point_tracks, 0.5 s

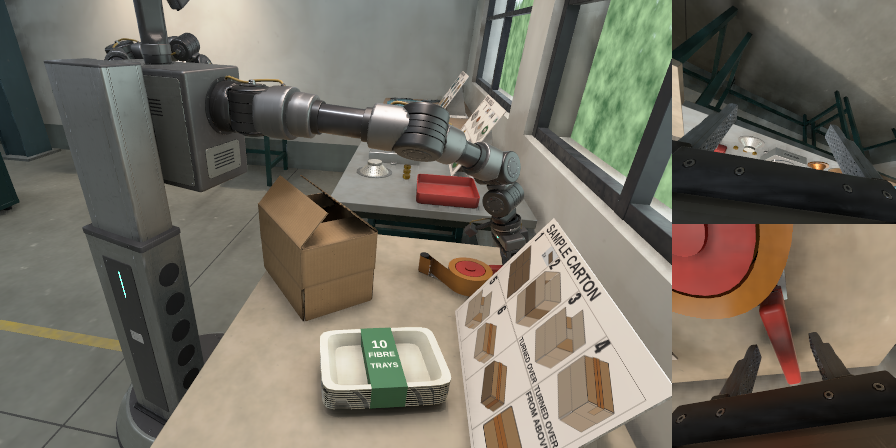R 459 117 1006, 29 86 42, 2 -45 89, 60. L -395 -399 1469, 45 77 46, -15 -45 88, 110. Base. Camera 589, 2 -89 -45
0: (505.7, 228.6, 0.955)
1: (516.4, 276.5, 0.970)
2: (504.6, 259.5, 1.042)
10: (213.1, 89.7, 1.413)
11: (233.2, 115.3, 1.526)
12: (230.3, 122.3, 1.412)
base: (0.000, 0.000, 0.000)

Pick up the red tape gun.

0: (503.4, 237.4, 0.966)
1: (514.3, 284.5, 0.981)
2: (502.8, 267.1, 1.053)
10: (213.1, 89.7, 1.413)
11: (233.1, 115.4, 1.526)
12: (230.2, 122.4, 1.412)
